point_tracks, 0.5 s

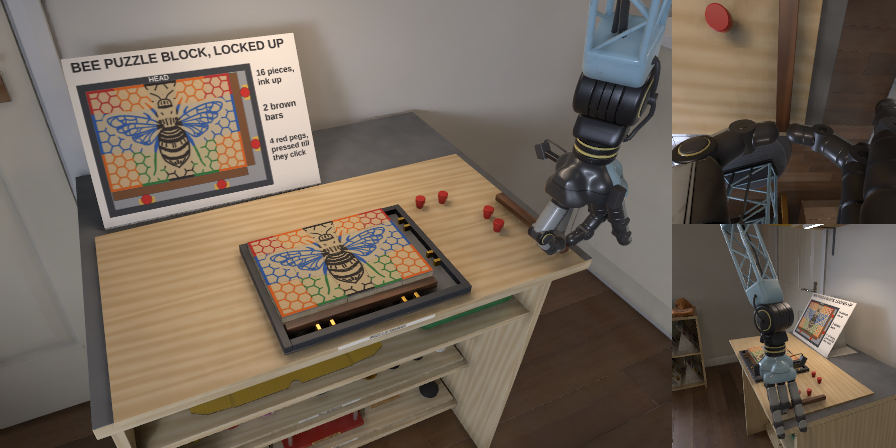R 387 34 865, 4 77 63, 91 -29 29, 7, tips 0 -18 159, 30 108 170, 0 13 161, -30 103 173. Camera 591, 1 -79 -62
0: (582.7, 184.9, 0.789)
1: (557.7, 245.7, 0.861)
2: (570.4, 240.9, 0.869)
3: (0.000, -0.018, 0.159)
4: (0.030, 0.108, 0.170)
5: (0.000, 0.013, 0.161)
6: (-0.030, 0.103, 0.173)

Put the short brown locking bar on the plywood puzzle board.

0: (580.6, 190.2, 0.796)
1: (557.7, 249.2, 0.870)
2: (566.9, 245.6, 0.875)
3: (0.000, -0.004, 0.150)
5: (0.000, -0.006, 0.149)
6: (-0.030, 0.107, 0.171)
